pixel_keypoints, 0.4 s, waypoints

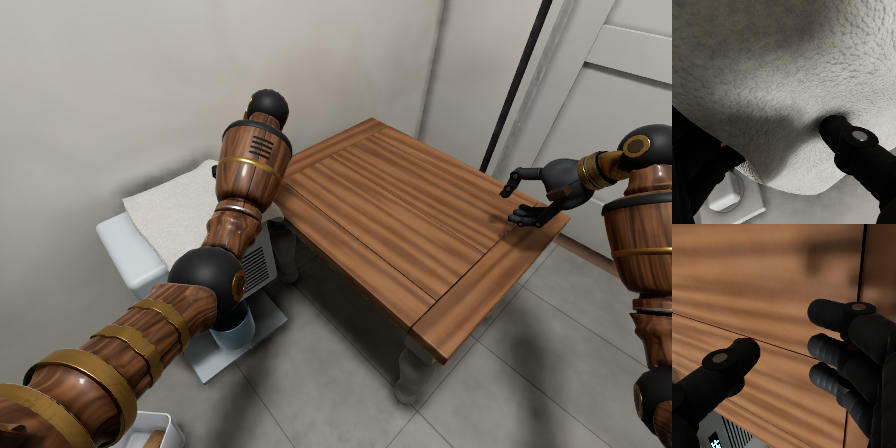R 371 -45 699, -38 26 89, 55 84 -1, 29, tips 0 -24 145, 23 23 146, 0 22 146, -23 23 146. L -234 -91 799, -46 52 72, -85 -3 -52, 43, tips 0 32 144, 23 -33 147, 0 -29 146, -23 -28 146. Head 3 46. Camera 1016, 0 -70 -72

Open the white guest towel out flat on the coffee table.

R733434501668450501683483501t500500500i500500500m500500500r500500500 L414395505386443502415446506t500503501i500500500m500496501r500495501
